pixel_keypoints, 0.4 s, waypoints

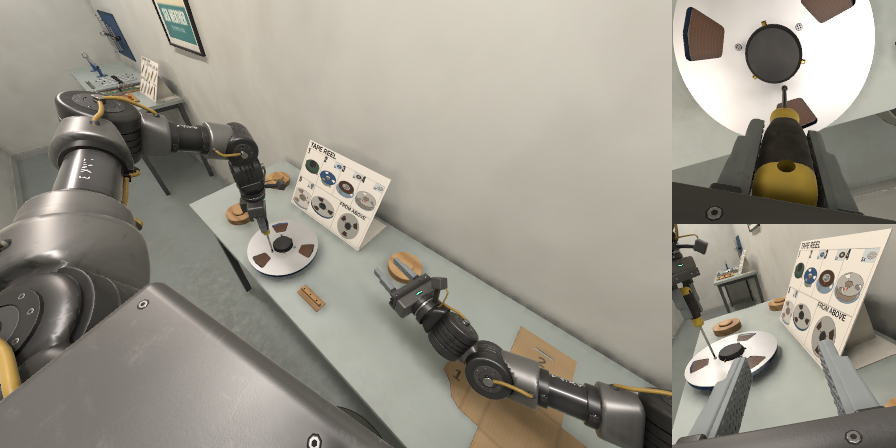R 139 117 634, -50 -56 66, 87 -36 35, 55. L -238 2 781, 0 69 72, 26 70 -67, 33. Base. Head 30 46. Camera 749, 0 -69 -72

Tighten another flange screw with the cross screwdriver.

R584616501540573501562555501 L418457505425503518429496490 B500500500
